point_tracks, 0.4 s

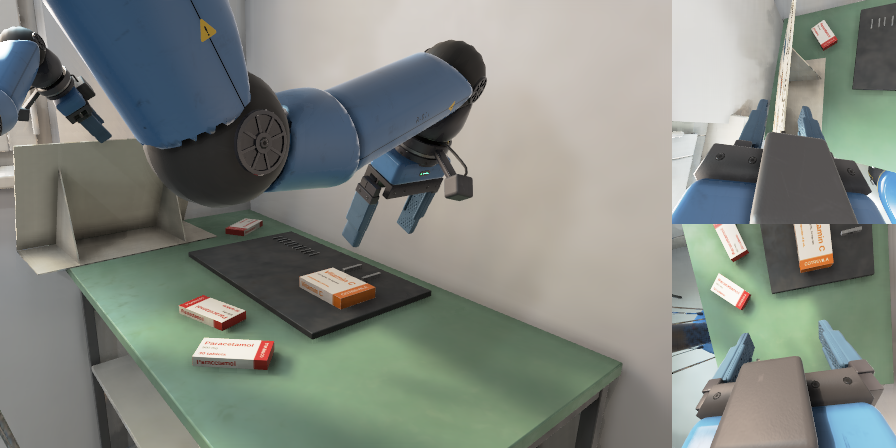R 63 5 691, -30 77 57, 77 -16 61, 94. L -517 -209 1097, 23 48 84, 55 65 -52, 46. Base. Camera 405, 2 -96 -28
0: (414.3, 152.4, 0.622)
1: (349.2, 233.5, 0.656)
2: (409.0, 220.0, 0.726)
10: (60.0, 88.3, 0.996)
11: (102.6, 135.8, 1.080)
12: (93.6, 119.2, 1.115)
base: (0.000, 0.000, 0.000)

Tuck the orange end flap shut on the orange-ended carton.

0: (414.2, 152.4, 0.622)
1: (349.1, 233.4, 0.656)
2: (408.8, 219.9, 0.726)
10: (61.7, 89.6, 0.999)
11: (103.9, 136.9, 1.083)
12: (94.6, 120.2, 1.117)
